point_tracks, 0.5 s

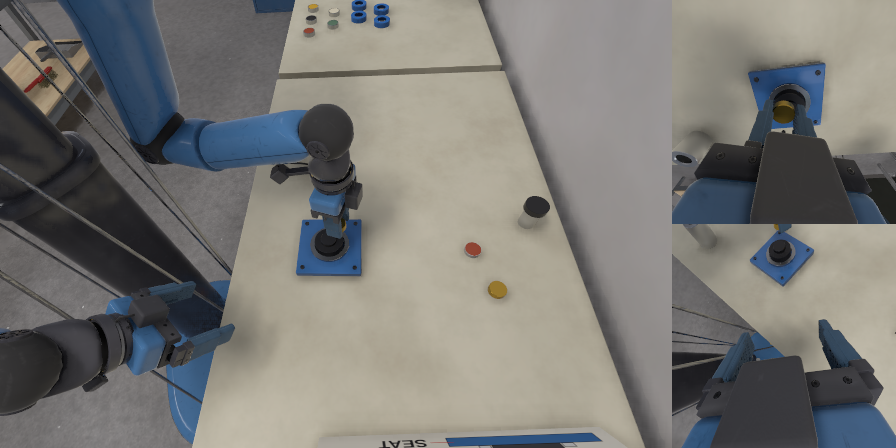R -203 135 538, 53 -5 84, 73 54 -43, 94. L 4 -2 664, 8 55 83, -34 80 -50, 31. Base. Camera 634, -7 -55 -83
0: (121.7, 336.2, 0.437)
1: (183.3, 287.9, 0.562)
2: (225.4, 335.6, 0.514)
10: (331.7, 180.7, 0.565)
11: (332.4, 232.7, 0.652)
12: (341.4, 211.4, 0.677)
base: (0.000, 0.000, 0.000)

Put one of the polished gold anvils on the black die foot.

0: (121.8, 336.3, 0.437)
1: (183.4, 288.0, 0.562)
2: (225.5, 335.7, 0.514)
10: (320.3, 192.8, 0.579)
11: (322.7, 241.0, 0.667)
12: (330.9, 222.3, 0.690)
